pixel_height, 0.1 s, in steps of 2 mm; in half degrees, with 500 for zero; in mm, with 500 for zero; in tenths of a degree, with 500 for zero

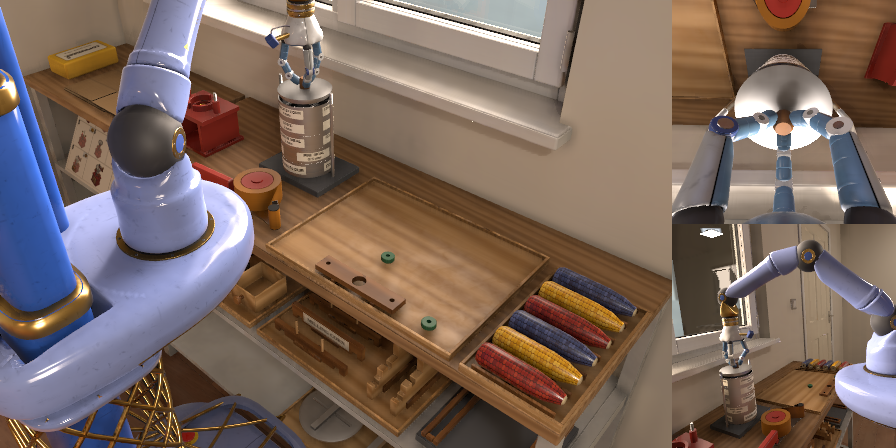R -82 609 1382, 0 100 0, -31 0 95, 17, tips 0 -17 145, 14 8 144, -14 8 145. Base. Camera 1591, -1 59 81, 100 2 0

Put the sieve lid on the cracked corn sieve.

R304080489500500500485t500519489i475486482m525485482 B500500500
